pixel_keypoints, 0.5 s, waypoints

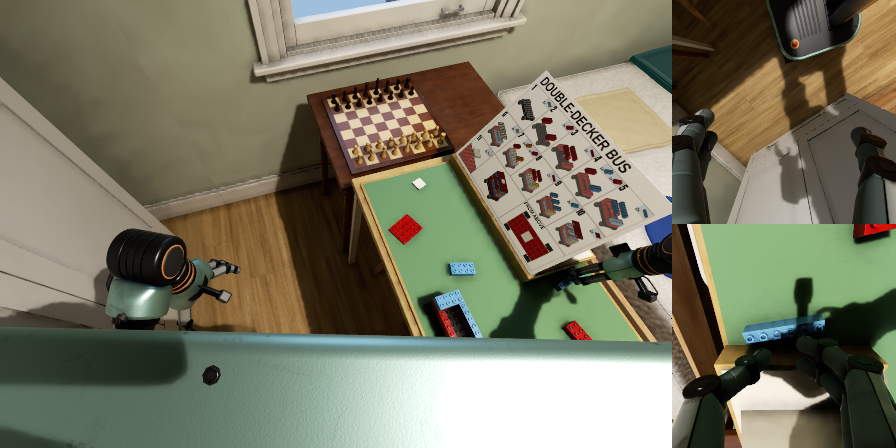R 628 122 774, -9 30 95, -93 32 -19, 23, tips 0 -21 146, 12 20 147, -12 20 147. L -253 153 619, 0 46 89, -38 82 -43, 126, tips 0 75 145, 12 -74 147, -12 -74 147. Base. Camera 817, 0 -46 -89

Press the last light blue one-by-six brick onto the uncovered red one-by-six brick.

R792563505759559514730589494t500463500i500537500m500537500 L350585500355663500395564500 B500500500
